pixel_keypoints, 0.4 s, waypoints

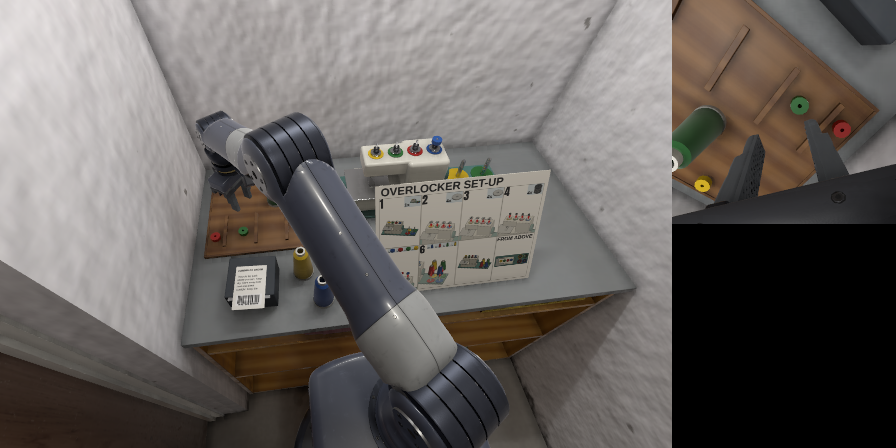R -250 -63 874, 0 59 81, -47 72 -52, 40. Base. Head -7 54. Camera 817, 0 -59 -81

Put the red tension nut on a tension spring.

R369441526385473525379499521 E500500
